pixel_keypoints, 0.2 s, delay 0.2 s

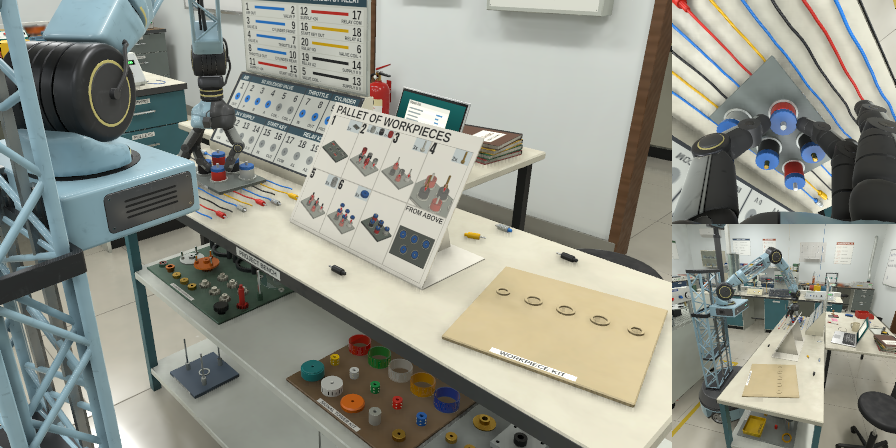R -324 -166 1618, 0 91 41, -100 -2 4, 34, tips 0 -30 176, 30 100 174, 0 27 178, -30 100 175. Base. Camera 566, -1 -91 -41

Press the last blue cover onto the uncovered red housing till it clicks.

R378344500393409500370408500t500491500i500508495m500509500r500508495 B500500500
